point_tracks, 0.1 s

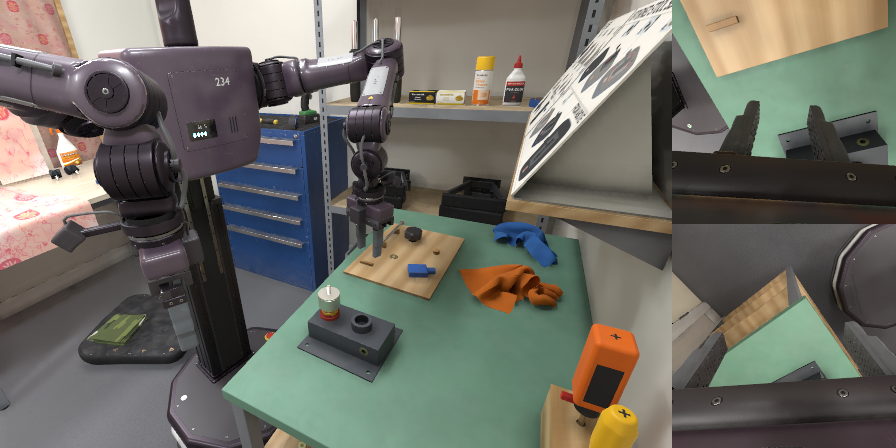R -217 124 481, 4 90 44, -50 -36 79, 110. L 79 55 818, 4 90 44, 60 33 -73, 44. Camera 534, -4 -90 -44
0: (157.6, 236.1, 0.429)
1: (187.5, 341.0, 0.430)
2: (174.0, 287.8, 0.532)
10: (368.3, 199.4, 0.765)
11: (377.4, 251.5, 0.794)
12: (359.3, 241.3, 0.841)

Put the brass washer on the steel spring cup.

0: (158.2, 235.9, 0.429)
1: (188.0, 340.8, 0.430)
2: (174.4, 287.7, 0.533)
10: (379.0, 196.0, 0.807)
11: (387.2, 245.6, 0.836)
12: (369.4, 236.1, 0.883)
